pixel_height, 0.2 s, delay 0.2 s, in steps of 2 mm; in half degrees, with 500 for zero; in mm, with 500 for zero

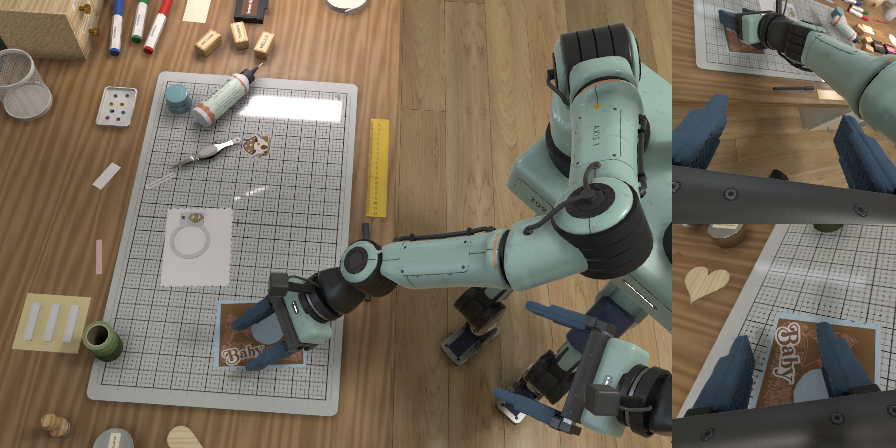R -100 978 296, -76 58 -29, -36 0 93, 55. L 235 761 221, -66 56 50, 36 -35 87, 94. Camera 1771, 2 89 45, 100 -3 0

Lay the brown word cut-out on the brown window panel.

R278318427500500500524 L524352505
